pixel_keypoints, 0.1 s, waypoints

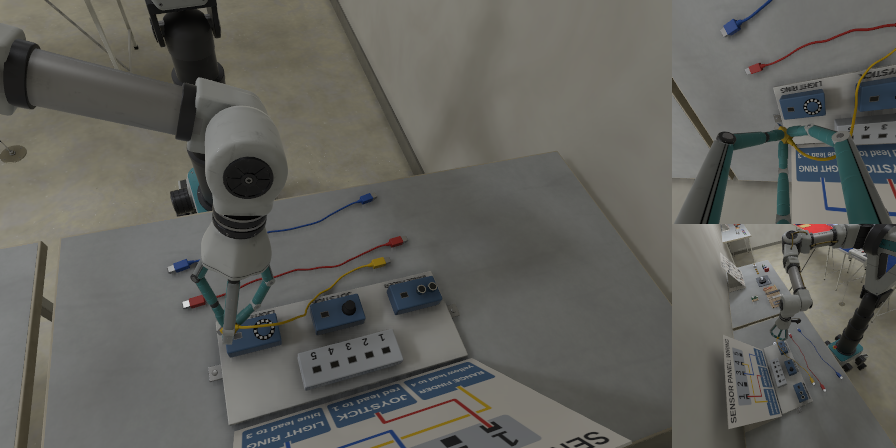R -157 148 578, -23 74 63, 90 41 -16, 8, tips 0 -6 197, 12 5 198, -11 5 198. Camera 1503, 9 -53 -84

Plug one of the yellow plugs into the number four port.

R420565500414647498430664480t500504499i472495489m527494489
